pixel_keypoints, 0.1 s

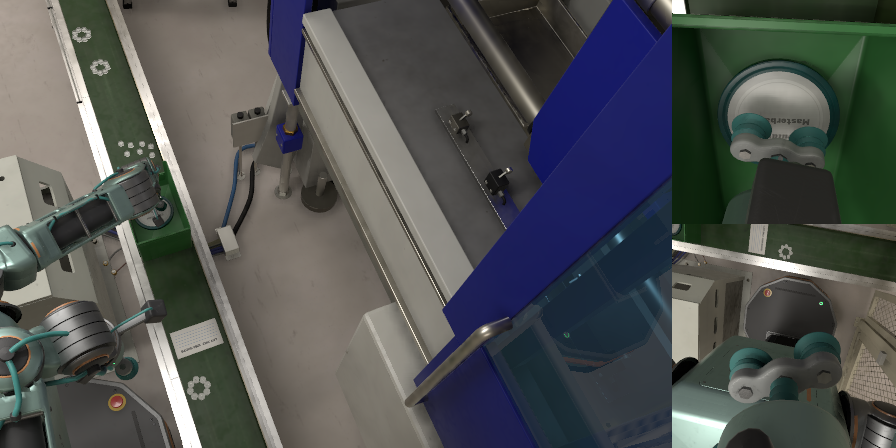R -317 191 920, -9 31 95, 72 67 -15, 40. L -534 -50 1868, -15 28 95, 97 -12 19, 40. Camera 1723, 13 -46 -88

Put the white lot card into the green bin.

R258680500266675500294719500 L309447476327462478306466479
